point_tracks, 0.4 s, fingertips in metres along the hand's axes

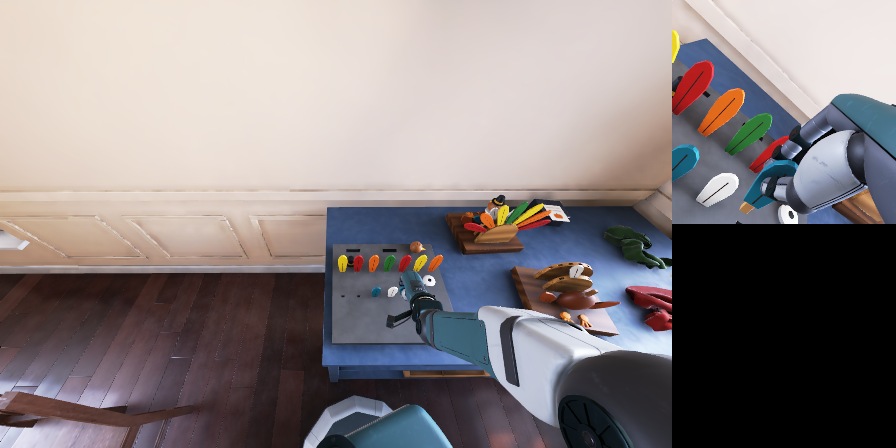R 213 204 704, 5 43 90, 8 -90 42, 2, tips 15 36 124, 22 53 125, 4 54 125. Base. Head 70 50. Camera 855, 0 -64 -77
0: (413.0, 280.2, 0.596)
1: (403.0, 291.3, 0.699)
2: (402.7, 284.3, 0.709)
3 thumb: (0.015, 0.036, 0.124)
4 index: (0.022, 0.053, 0.125)
5 middle: (0.004, 0.054, 0.125)
base: (0.000, 0.000, 0.000)
head: (1.221, 0.874)

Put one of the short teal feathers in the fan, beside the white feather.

0: (445.3, 277.7, 0.584)
1: (437.5, 289.5, 0.685)
2: (436.9, 282.7, 0.694)
3 thumb: (0.016, 0.046, 0.121)
4 index: (0.021, 0.047, 0.123)
5 middle: (0.004, 0.051, 0.124)
